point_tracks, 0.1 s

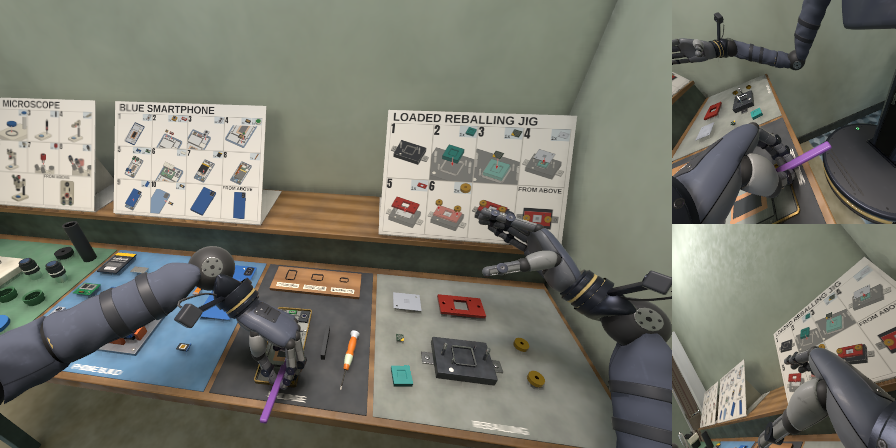R 270 30 524, -96 -10 25, 22 -84 50, 96, tips 15 -12 123, 21 106 124, 4 106 125, -13 107 122, -28 104 102. L -99 266 514, 3 97 25, -99 0 13, 6, tips 14 -37 124, 23 -58 125, 7 -58 125, -10 -43 56, -22 -41 51. Base. Camera 1324, 0 -83 -56
0: (566.7, 248.3, 0.493)
1: (489.2, 270.3, 0.495)
2: (486.5, 213.2, 0.553)
3: (0.015, -0.012, 0.123)
4: (0.021, 0.106, 0.124)
5: (0.004, 0.106, 0.125)
6: (-0.013, 0.107, 0.122)
7: (-0.028, 0.104, 0.102)
10: (272.1, 314.9, 0.484)
11: (270.5, 376.1, 0.516)
12: (285.1, 377.2, 0.513)
13: (0.014, -0.037, 0.124)
14: (0.023, -0.058, 0.125)
15: (0.007, -0.058, 0.125)
16: (-0.010, -0.043, 0.056)
17: (-0.022, -0.041, 0.051)
base: (0.000, 0.000, 0.000)

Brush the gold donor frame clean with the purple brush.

0: (566.5, 248.3, 0.494)
1: (489.1, 270.3, 0.495)
2: (486.5, 213.2, 0.553)
10: (276.5, 302.9, 0.505)
11: (276.4, 362.6, 0.536)
12: (287.1, 363.3, 0.534)
13: (0.017, -0.063, 0.113)
14: (0.021, -0.045, 0.120)
15: (0.006, -0.047, 0.120)
